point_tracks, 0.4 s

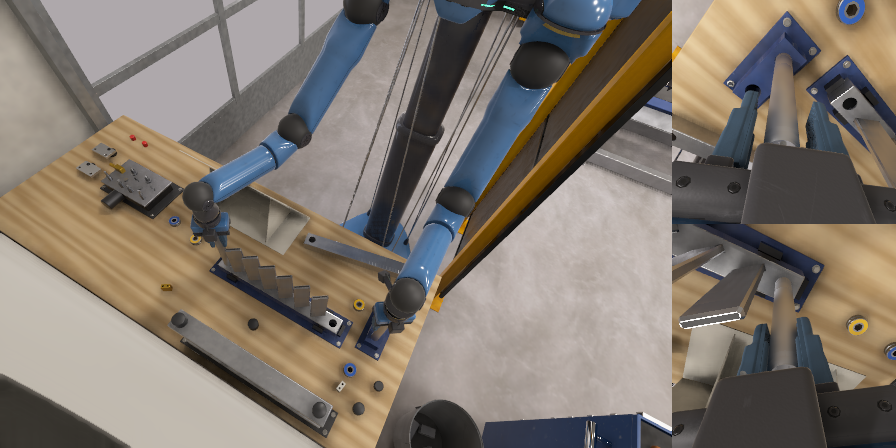R -355 53 988, -9 54 84, -99 5 -13, 24. L 135 275 897, -9 54 84, -99 4 -13, 46. Base. Camera 1884, 9 -54 -84
0: (208.3, 218.9, 0.887)
1: (225.2, 240.1, 0.990)
2: (210.2, 240.9, 0.985)
10: (394.7, 309.2, 0.797)
11: (372.4, 323.9, 0.893)
12: (395.5, 322.0, 0.902)
base: (0.000, 0.000, 0.000)

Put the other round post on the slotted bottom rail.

0: (208.3, 218.9, 0.887)
1: (229.4, 240.0, 0.992)
2: (206.0, 241.2, 0.983)
10: (394.6, 309.4, 0.797)
11: (378.3, 323.5, 0.895)
12: (389.5, 322.6, 0.900)
